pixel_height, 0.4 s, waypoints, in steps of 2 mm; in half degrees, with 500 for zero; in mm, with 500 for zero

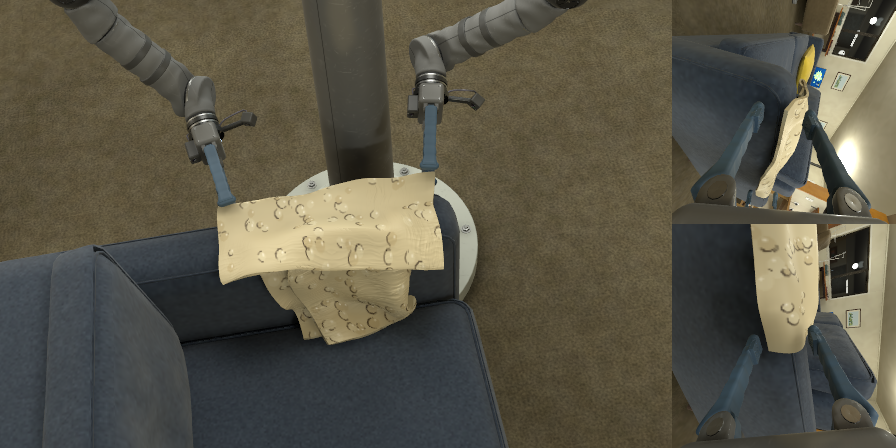R -341 1502 1199, 30 29 -91, 3 -96 -29, 74. L 43 1487 1248, -9 28 -96, 4 -96 -29, 62. Camera 2091, -7 79 60, 100 9 0

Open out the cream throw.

R226195302500500500460 L429174303500501500438
